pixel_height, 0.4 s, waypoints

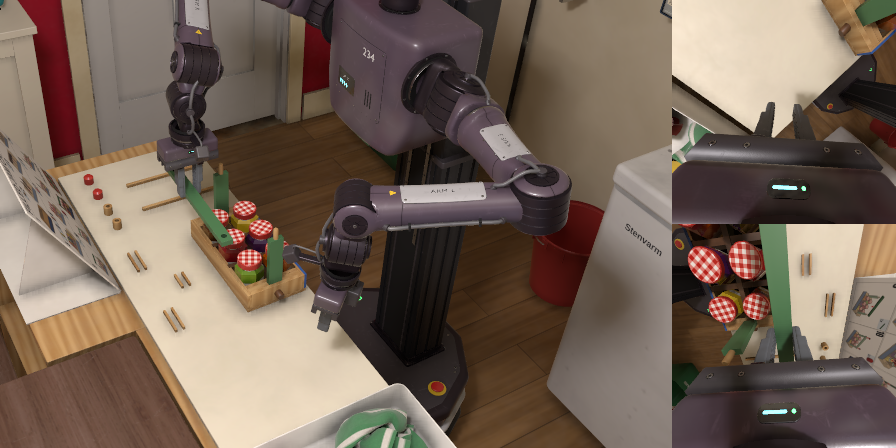R -223 1105 1414, -1 100 0, -86 -1 -51, 23. L 62 1141 1105, -10 98 15, 31 -11 94, 26. Base. Camera 1280, 4 64 77, 100 -7 0

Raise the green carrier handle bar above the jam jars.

R225169230501498499478 L326316139500500500500 B500500500
